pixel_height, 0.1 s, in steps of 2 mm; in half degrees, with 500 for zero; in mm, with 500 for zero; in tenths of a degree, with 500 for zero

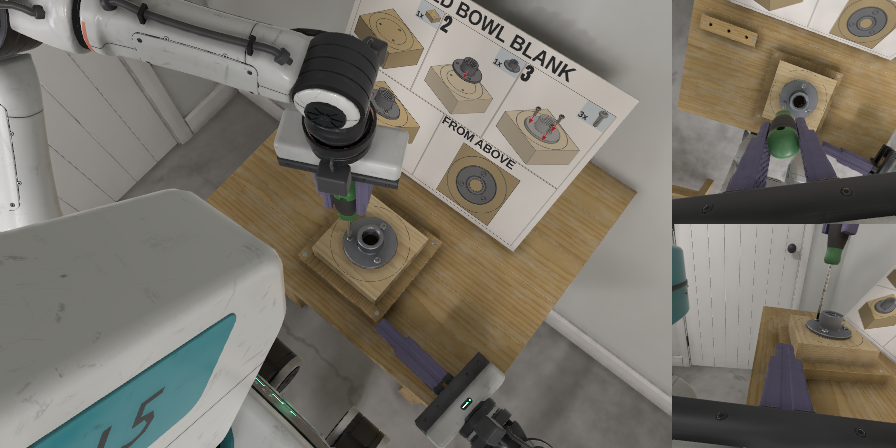R 35 789 114, -68 17 71, 72 0 70, 0. L -17 624 256, 0 100 0, 97 0 -24, 31. Base. Camera 1641, -5 94 34, 100 5 0

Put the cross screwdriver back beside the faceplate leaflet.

R387325432501500501515 L345200506500499500469 B500500500
